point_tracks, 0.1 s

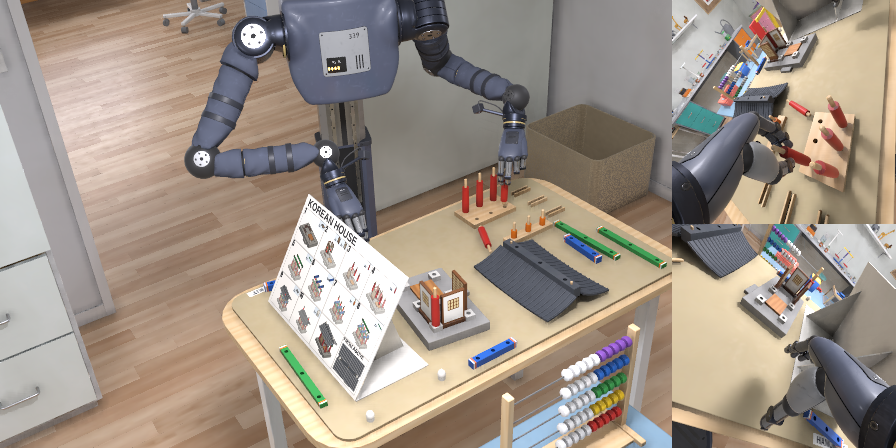R 48 26 2080, 9 83 55, 43 46 -77, 96, tips 15 -12 123, 21 106 124, 4 106 125, -13 107 122, -28 104 102. L 471 -127 2215, 9 83 55, 25 -55 80, 13, tips 15 -34 124, 24 -62 125, 6 -61 125, -10 -41 60, -21 -40 54. Base. Camera 1263, -9 -83 -55
0: (350.1, 193.6, 2.015)
1: (343.7, 222.7, 2.125)
2: (363.9, 243.7, 2.035)
3: (0.015, -0.012, 0.123)
4: (0.021, 0.106, 0.124)
5: (0.004, 0.106, 0.125)
6: (-0.013, 0.107, 0.122)
7: (-0.028, 0.104, 0.102)
10: (505.8, 138.5, 2.150)
11: (505.2, 174.1, 2.228)
12: (504.3, 180.1, 2.202)
13: (0.015, -0.034, 0.124)
14: (0.024, -0.062, 0.125)
15: (0.006, -0.061, 0.125)
16: (-0.010, -0.041, 0.060)
17: (-0.021, -0.040, 0.054)
base: (0.000, 0.000, 0.000)

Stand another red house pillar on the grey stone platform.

0: (350.0, 193.7, 2.015)
1: (343.6, 222.8, 2.125)
2: (363.8, 243.8, 2.035)
10: (505.9, 137.2, 2.148)
11: (505.1, 174.1, 2.221)
12: (504.5, 177.7, 2.205)
13: (0.015, -0.037, 0.123)
14: (0.023, -0.059, 0.125)
15: (0.006, -0.060, 0.125)
